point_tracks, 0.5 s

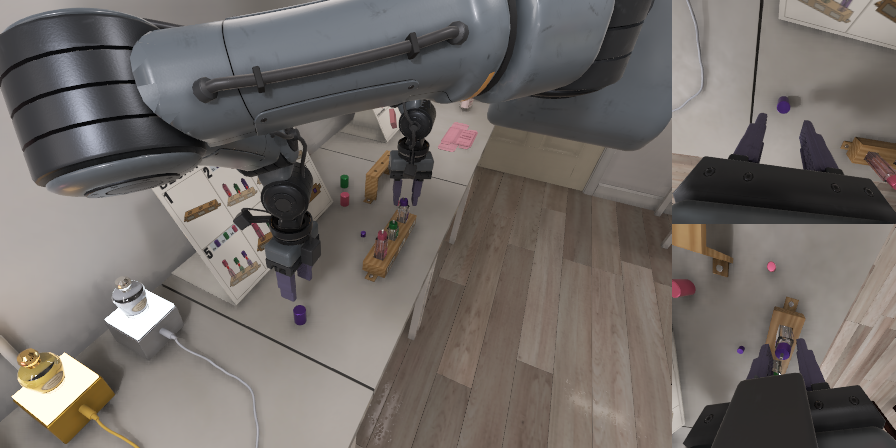R 172 -63 927, -1 77 64, 100 2 -2, 35. L -73 109 693, 0 77 64, 46 -57 68, 46. Camera 1440, 0 -77 -64
0: (410.9, 154.9, 0.850)
1: (393.2, 197.5, 0.928)
2: (415.3, 198.0, 0.927)
10: (291.1, 233.2, 0.616)
11: (304.9, 270.2, 0.715)
12: (286.1, 294.2, 0.670)

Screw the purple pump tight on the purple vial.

0: (410.7, 156.3, 0.852)
1: (394.1, 200.9, 0.922)
2: (413.9, 197.0, 0.936)
10: (291.1, 233.2, 0.616)
11: (304.8, 270.2, 0.715)
12: (286.0, 294.2, 0.670)
